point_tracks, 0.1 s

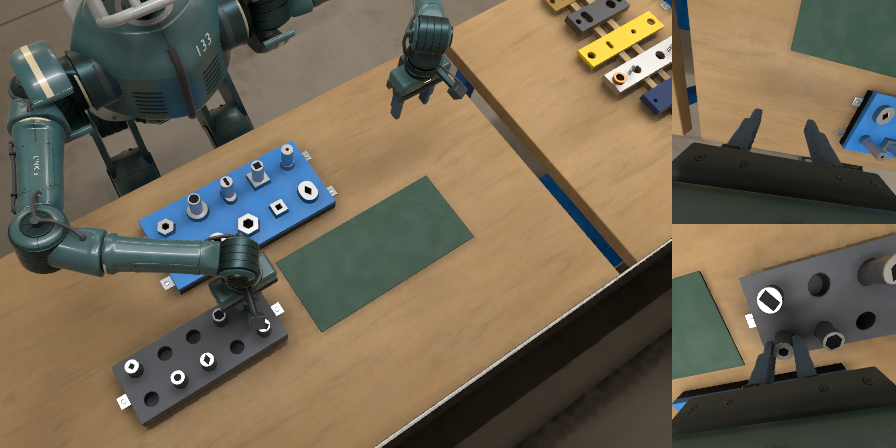R -166 140 1234, -6 41 91, -84 48 -27, 24. L 147 -238 1320, -7 41 91, -83 48 -28, 60. Base. Camera 1253, 6 -41 -91
0: (241.6, 277.0, 1.124)
1: (256.1, 292.4, 1.240)
2: (235.4, 304.4, 1.228)
10: (420.2, 66.1, 1.211)
11: (392.8, 112.2, 1.309)
12: (424.9, 95.2, 1.331)
base: (0.000, 0.000, 0.000)

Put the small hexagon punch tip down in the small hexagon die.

0: (241.2, 274.9, 1.114)
1: (250.3, 293.7, 1.227)
2: (240.6, 299.4, 1.221)
10: (420.2, 66.2, 1.211)
11: (392.8, 112.3, 1.309)
12: (424.9, 95.2, 1.331)
